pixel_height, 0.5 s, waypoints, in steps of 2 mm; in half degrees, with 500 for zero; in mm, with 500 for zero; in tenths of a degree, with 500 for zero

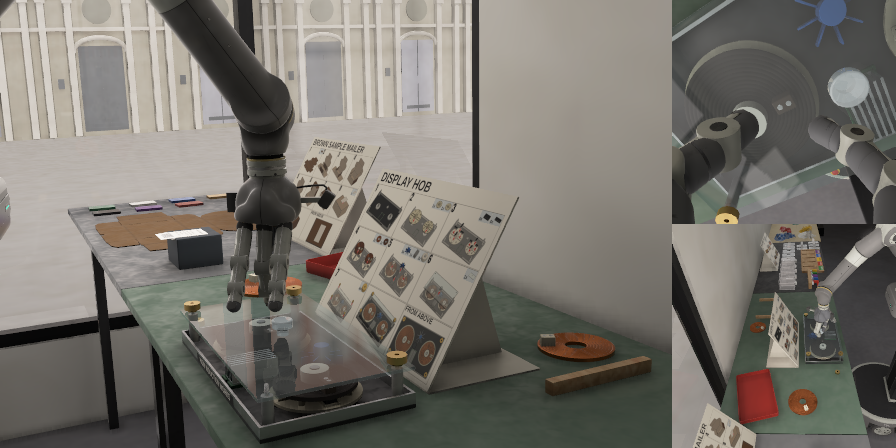R -110 322 1167, 0 100 1, -14 1 -99, 36, tips 0 -31 176, 30 125 157, 0 29 178, -30 123 159. Base. Camera 1292, -1 19 98, 100 4 0

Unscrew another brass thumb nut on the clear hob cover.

R323290492499622500500t500500500i500500500m500500500r500503498 B500500500
